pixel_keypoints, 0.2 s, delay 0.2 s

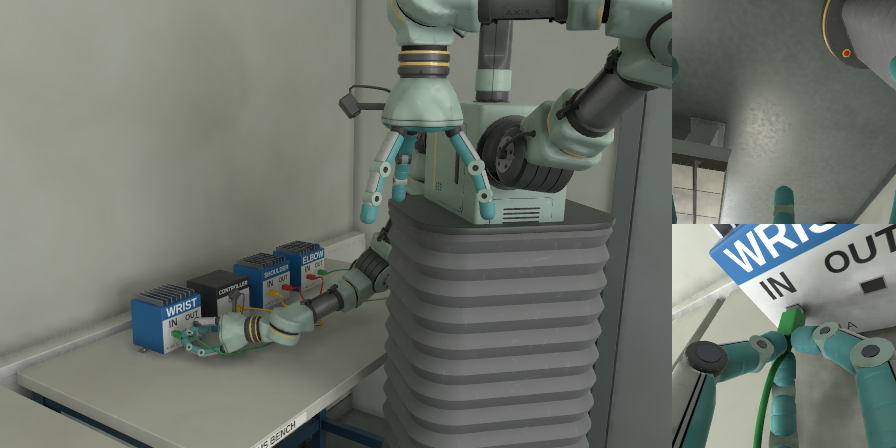R -346 262 1466, -98 13 18, 21 78 59, 5, tips 0 -7 145, 12 7 145, -9 5 145. L 99 -25 762, -1 97 22, -19 -22 96, 142, tips 0 82 147, 71 -41 147, -71 -41 147. Base. Camera 627, 1 -98 -22

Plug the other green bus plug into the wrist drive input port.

R393654507343654505349669509t500520487i474485481m526485480 L583318501560451501603489501 B500500500
